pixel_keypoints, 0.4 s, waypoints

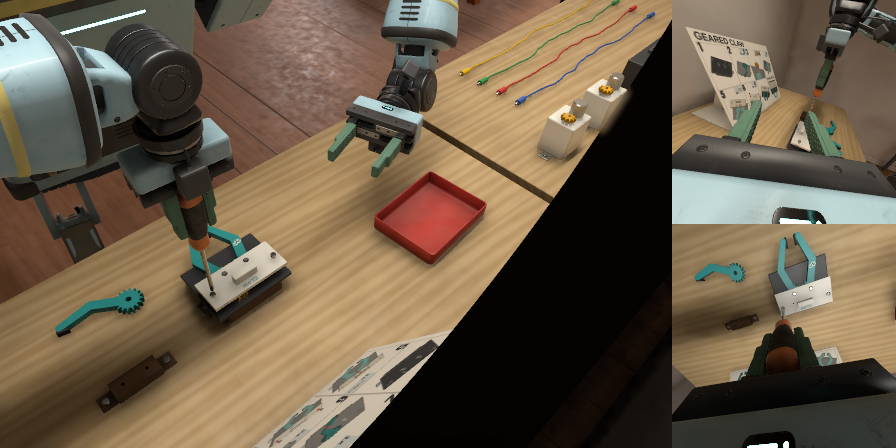R -176 -4 644, -2 68 74, 79 -44 43, 29. L 29 -94 754, -48 64 -60, -88 -36 31, 60. Base. Camera 688, 2 -68 -74

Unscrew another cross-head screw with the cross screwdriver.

R339383499352494517367497482 L551339500495390500543416500 B499500500
